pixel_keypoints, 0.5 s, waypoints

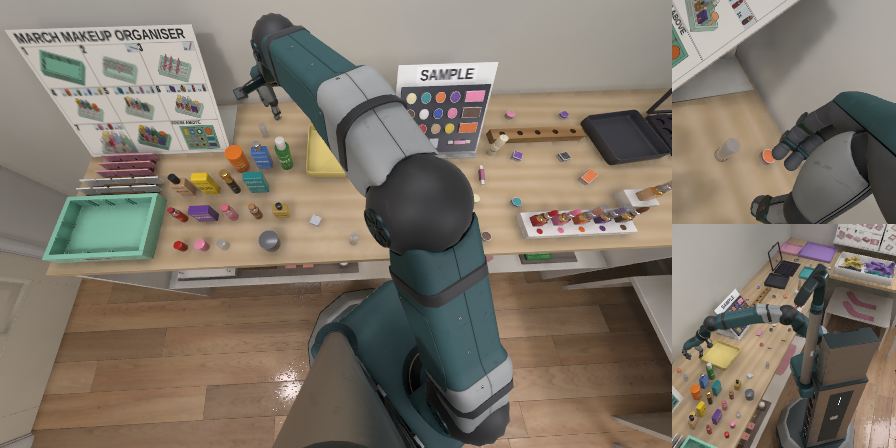R -164 -299 608, 0 37 93, -49 -81 32, 37, tips 15 21 124, 21 72 125, 4 73 125. Base. Head 52 69. Camera 606, 0 -36 -93

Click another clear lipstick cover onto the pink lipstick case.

R404270607425343589415321589t500500500i500500500m500500500 B500500500
